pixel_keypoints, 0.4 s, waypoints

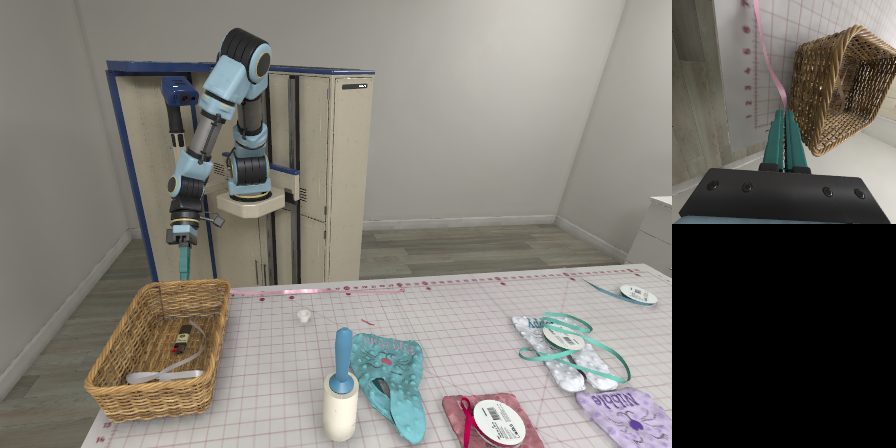R -370 144 853, 6 98 -19, 15 -20 -97, 2. Camera 1482, 3 -91 -42

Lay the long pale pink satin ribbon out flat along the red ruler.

R342531523342603520339602513
